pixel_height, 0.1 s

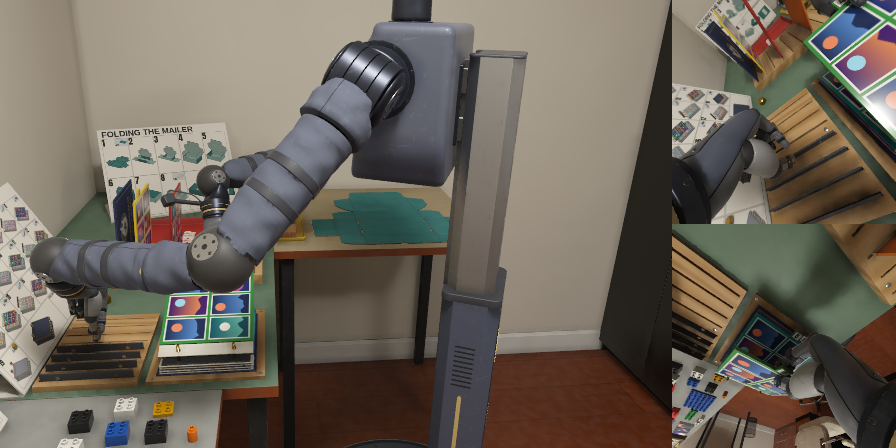R -245 516 1056, 15 32 -94, 6 94 33, 0, tips 15 38 125, 24 52 126, 6 54 125, -10 43 56, -22 41 51. L -440 574 934, 0 100 0, 12 0 -99, 3, tips 15 -34 124, 16 -60 125, 7 -44 74, -10 -40 66, -21 -39 60. Base. Camera 631, 1 35 94, 100 -2 0

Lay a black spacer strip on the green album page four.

R212279106506501501499t504517494i497491496m499494497r500500500l500500500 L099337040500500500499t500500500i500500500m500500500r500500500l500500500 B500500500
